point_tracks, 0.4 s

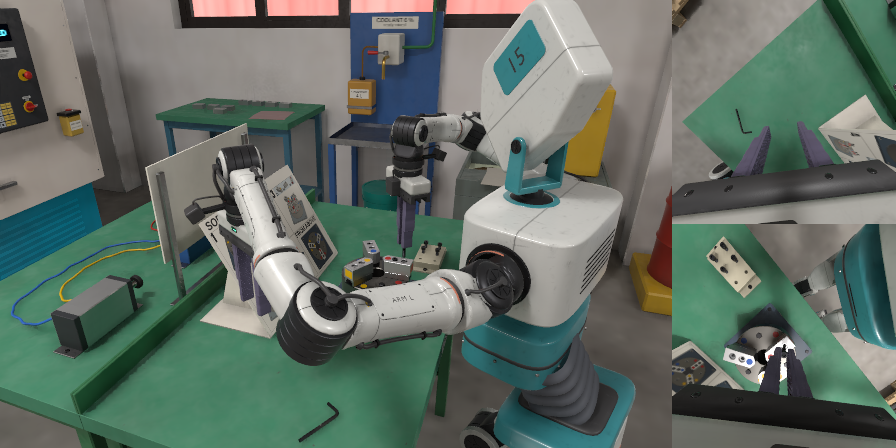R 161 38 1132, 2 91 42, 33 39 -86, 11. L -147 139 885, 2 90 43, -63 -32 71, 50. Base. Camera 697, -2 -91 -42
0: (405.9, 191.5, 1.081)
1: (400.8, 236.7, 1.145)
2: (406.7, 242.2, 1.119)
10: (247.7, 240.9, 0.833)
11: (244.8, 291.3, 0.909)
12: (264.2, 307.8, 0.860)
base: (0.000, 0.000, 0.000)

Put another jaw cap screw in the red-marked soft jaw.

0: (405.9, 196.0, 1.086)
1: (401.9, 241.8, 1.145)
2: (405.7, 245.4, 1.128)
10: (247.7, 240.8, 0.834)
11: (244.8, 291.3, 0.909)
12: (264.2, 307.7, 0.860)
